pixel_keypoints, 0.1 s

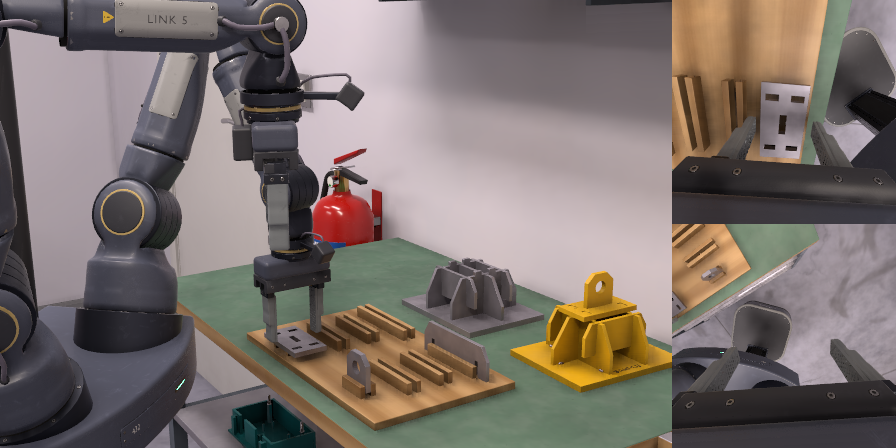R -67 1 1063, 2 97 25, 10 25 -96, 110. L -66 163 1473, 2 97 25, -86 14 -49, 66. Base. Camera 575, -2 -97 -25

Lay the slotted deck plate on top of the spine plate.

L455545500
